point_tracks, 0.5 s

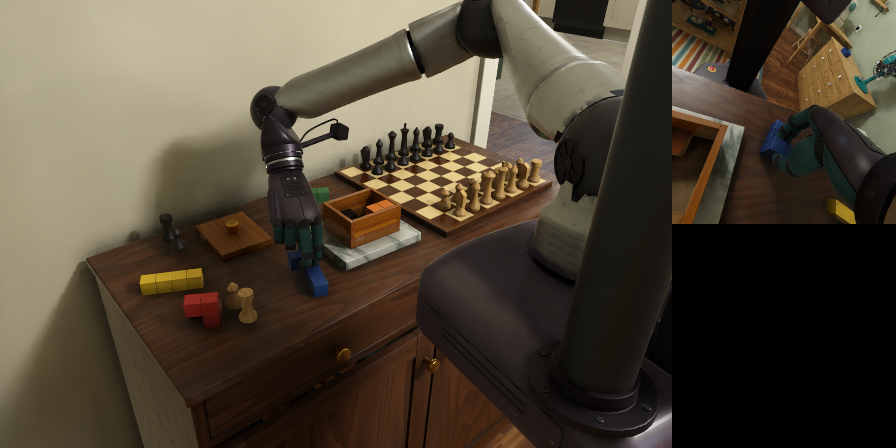R -49 49 884, 0 86 51, 31 49 -82, 19, tips 15 28 124, 23 63 125, 6 63 125, -10 40 59, -21 40 53. Base. Camera 537, -1 -86 -51
0: (302.7, 187.1, 0.823)
1: (302.1, 246.6, 0.900)
2: (308.5, 259.4, 0.868)
3: (0.015, 0.028, 0.124)
4: (0.023, 0.063, 0.125)
5: (0.006, 0.063, 0.125)
6: (-0.010, 0.040, 0.059)
7: (-0.021, 0.040, 0.053)
base: (0.000, 0.000, 0.000)

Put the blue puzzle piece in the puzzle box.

0: (302.3, 182.3, 0.819)
1: (303.0, 244.8, 0.890)
2: (306.9, 252.6, 0.870)
3: (0.016, 0.042, 0.120)
4: (0.022, 0.055, 0.123)
5: (0.006, 0.057, 0.122)
6: (-0.011, 0.042, 0.057)
7: (-0.021, 0.042, 0.051)
